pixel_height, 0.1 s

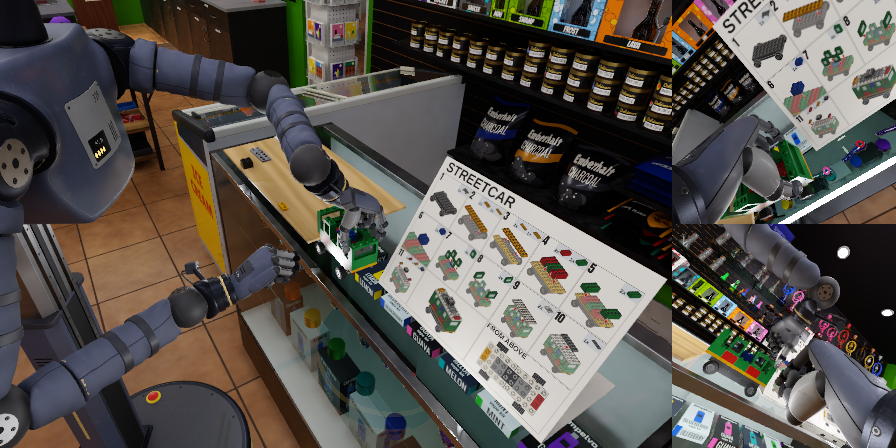R -77 601 697, 77 50 39, 44 -87 23, 0, tips 21 44 80, 18 47 124, 6 43 74, -10 40 66, -22 39 60. L 57 576 752, 2 100 -4, -88 0 -48, 44, tips 15 -7 124, 15 -87 125, 6 -45 63, -10 -43 56, -22 -42 51. Base. Camera 674, 0 58 82, 100 0 0

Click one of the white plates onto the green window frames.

R296268073t500501500i500499500m500500500r500500500l500500500 L362232119500500500505t500504500i500496500m500501507r500501503l500501503 B500500500
